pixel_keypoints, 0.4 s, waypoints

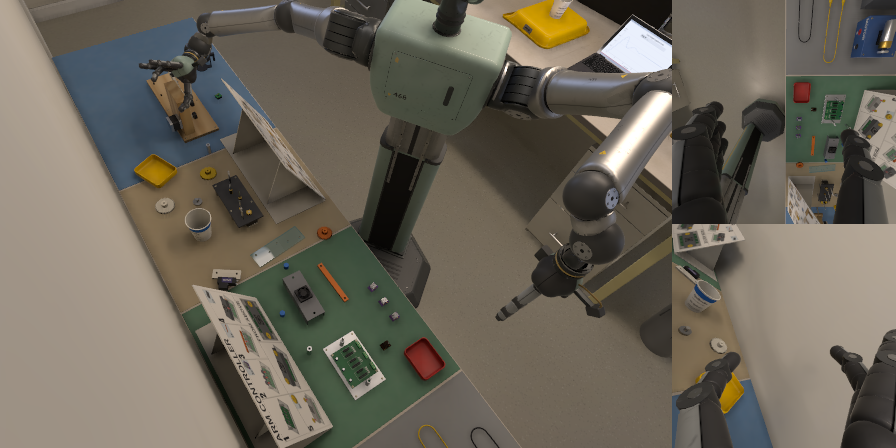R -515 -405 1435, -25 82 -51, -45 -57 -69, 103, tips 0 -60 145, 23 103 129, 0 60 147, -23 103 129. L 393 150 932, -8 53 84, -87 37 -32, 126, tips 0 76 145, 23 -74 147, 0 -74 147, -23 -74 147. Base. Camera 2160, 8 -53 -84

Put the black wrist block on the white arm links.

R326295451325356453309321449t500509500i500500500m500483498r500500500 L722570500666633500719587500 B500500500
